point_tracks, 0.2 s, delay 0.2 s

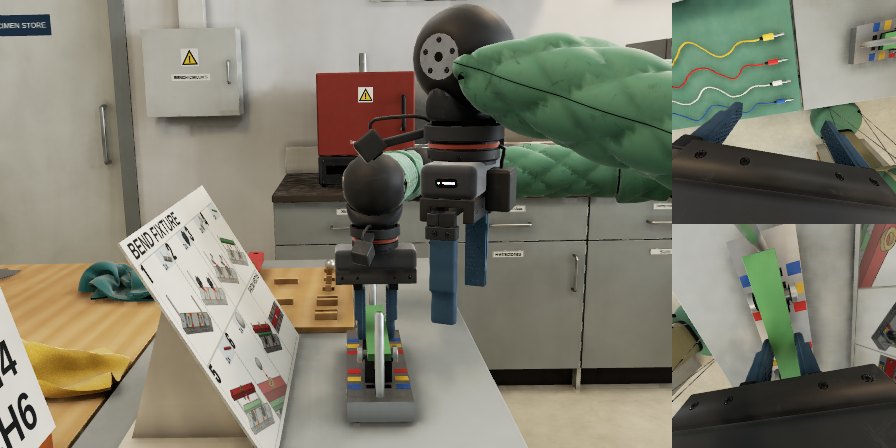R 57 150 984, 2 98 20, -100 2 2, 29. L 115 61 637, 2 98 20, 40 -19 90, 110. Camera 420, -2 -98 -20
0: (374.1, 246.2, 0.961)
1: (392.5, 328.2, 0.984)
2: (357.8, 328.8, 0.985)
10: (462.0, 158.6, 0.614)
11: (475.7, 271.1, 0.696)
12: (441.6, 310.0, 0.579)

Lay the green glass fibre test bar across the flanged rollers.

0: (374.4, 246.3, 0.960)
1: (401.1, 328.2, 0.983)
2: (349.5, 329.0, 0.985)
10: (462.0, 158.7, 0.614)
11: (475.7, 271.2, 0.696)
12: (441.5, 310.2, 0.579)
